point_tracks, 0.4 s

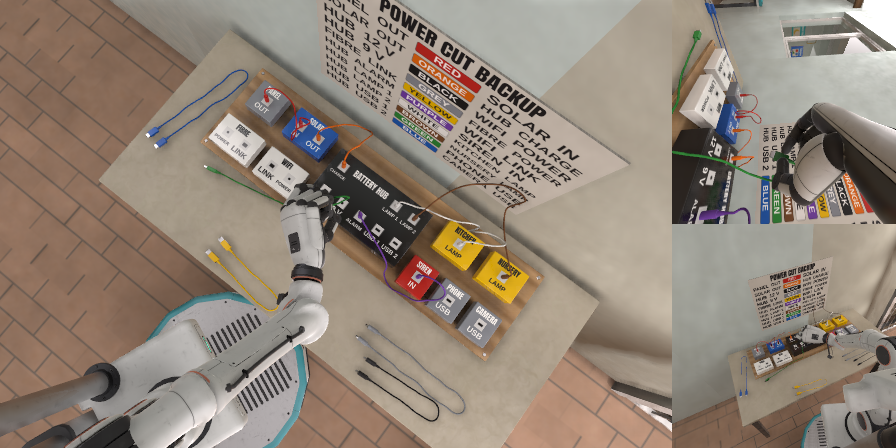R -18 -60 1070, 53 -55 64, -55 -80 -24, 1, tips 24 50 155, 26 81 157, 9 64 89, -14 61 80, -31 59 72. Base. Camera 1277, 0 -15 -99
0: (296.8, 226.2, 0.992)
1: (329.8, 200.7, 1.072)
2: (324.6, 193.2, 1.067)
3: (0.024, 0.050, 0.155)
4: (0.026, 0.081, 0.157)
5: (0.009, 0.064, 0.089)
6: (-0.014, 0.061, 0.080)
7: (-0.031, 0.059, 0.072)
base: (0.000, 0.000, 0.000)

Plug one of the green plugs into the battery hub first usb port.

0: (325.9, 240.7, 1.007)
1: (357.8, 211.5, 1.078)
2: (351.6, 205.1, 1.076)
3: (0.025, 0.058, 0.151)
4: (0.027, 0.074, 0.153)
7: (-0.031, 0.059, 0.073)
